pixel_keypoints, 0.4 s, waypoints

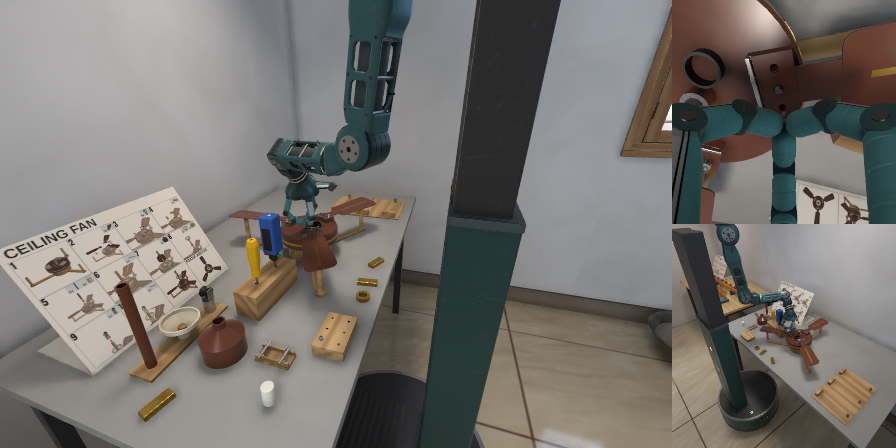R -96 2 952, 3 91 41, -49 37 -79, 5, tips 0 -11 137, 10 6 136, -9 5 137. Base. Camera 1249, -3 -91 -41

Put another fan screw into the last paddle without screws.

R465449508469502504467505511t500505497i495496495m505494496 B500500500
